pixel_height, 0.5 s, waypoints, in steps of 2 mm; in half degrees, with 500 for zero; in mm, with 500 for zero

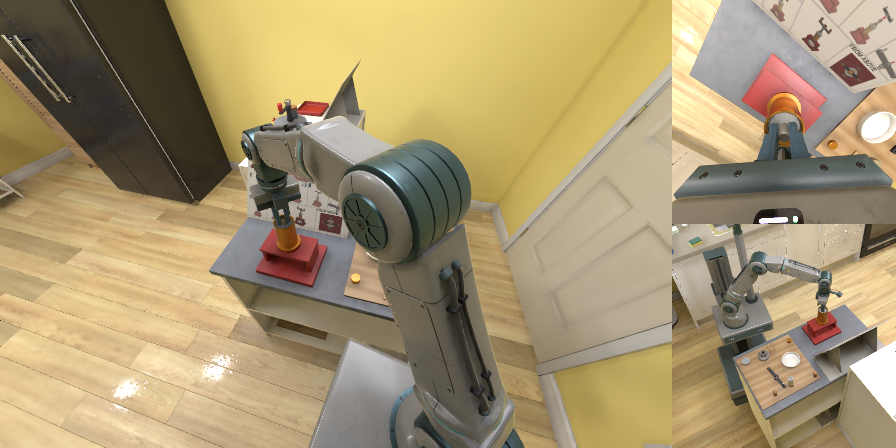R -149 455 432, 0 100 0, 89 0 45, 14. Camera 1465, 0 74 67, 100 0 0

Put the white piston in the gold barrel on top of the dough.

R282220502500501500492
